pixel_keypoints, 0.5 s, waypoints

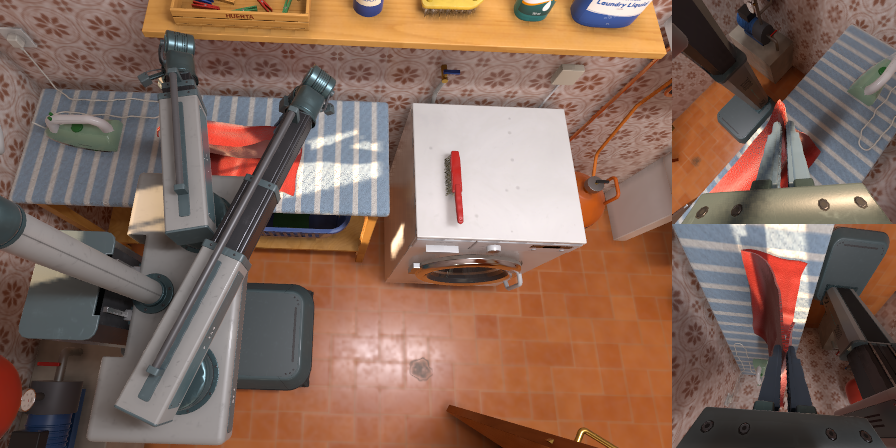R -165 -272 1192, -52 26 82, -3 95 -32, 6. L -472 -288 1189, -38 61 70, -69 -69 23, 6. Camera 1400, 2 -33 -95

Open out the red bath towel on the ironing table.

R458312464441336469439352466 L331279464327332467330337469
